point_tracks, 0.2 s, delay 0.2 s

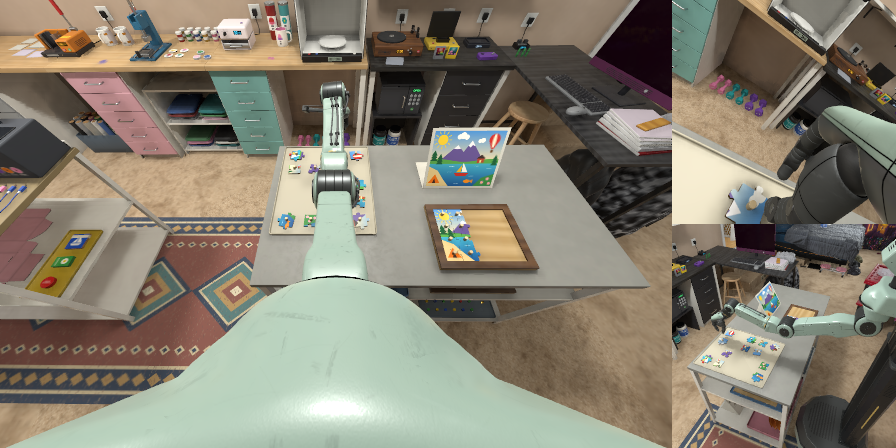R -2 -369 940, 2 54 84, 17 -83 53, 11, tips 20 35 149, 21 78 150, 8 52 89, -14 48 79. Base. Head 0 57. Camera 702, -1 -54 -84
0: (333.8, 107.0, 0.840)
1: (333.8, 137.3, 0.932)
2: (335.0, 132.7, 0.949)
3: (0.020, 0.035, 0.149)
4: (0.021, 0.078, 0.150)
5: (0.008, 0.052, 0.089)
6: (-0.014, 0.048, 0.079)
base: (0.000, 0.000, 0.000)
head: (0.000, 1.000)

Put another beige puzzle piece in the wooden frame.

0: (334.0, 116.5, 0.872)
1: (333.9, 144.9, 0.964)
2: (335.1, 140.2, 0.981)
3: (0.020, 0.034, 0.149)
